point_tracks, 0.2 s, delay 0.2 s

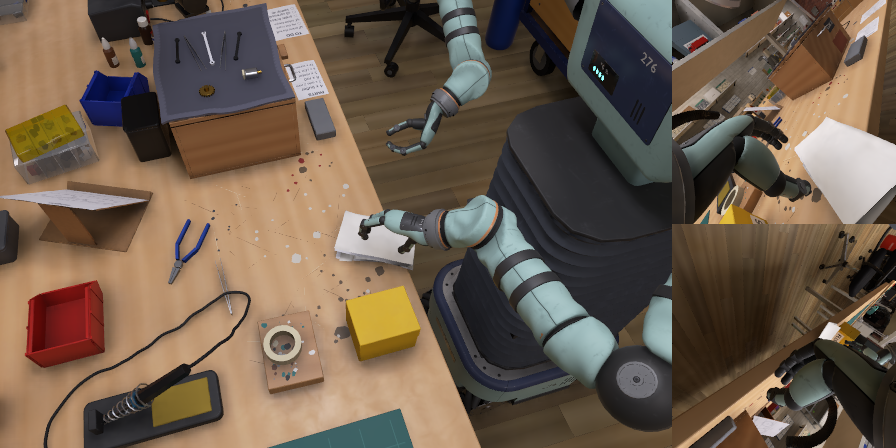R 121 -183 1121, -94 11 32, 4 98 -22, 15, tips 12 26 105, 18 54 105, 3 53 106. L 86 29 920, -29 45 85, 89 45 7, 56, tips 13 -5 104, 18 -74 105, 4 -73 105. Camera 1602, -1 -56 -83
0: (447.8, 128.3, 1.083)
1: (390.7, 130.1, 1.124)
2: (391.8, 145.6, 1.117)
3: (0.012, 0.026, 0.105)
4: (0.018, 0.054, 0.105)
5: (0.003, 0.053, 0.106)
10: (412.3, 207.0, 0.818)
11: (403.0, 248.8, 0.922)
12: (364.7, 229.5, 0.917)
13: (0.013, -0.005, 0.104)
14: (0.018, -0.074, 0.105)
15: (0.004, -0.073, 0.105)

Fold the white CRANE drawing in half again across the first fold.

0: (447.8, 128.4, 1.082)
1: (390.8, 130.2, 1.124)
2: (391.9, 145.7, 1.117)
3: (0.013, 0.025, 0.104)
5: (0.003, 0.053, 0.105)
10: (423.9, 214.7, 0.814)
11: (407.0, 253.5, 0.920)
12: (370.2, 232.6, 0.908)
13: (0.013, -0.004, 0.104)
15: (0.004, -0.074, 0.105)
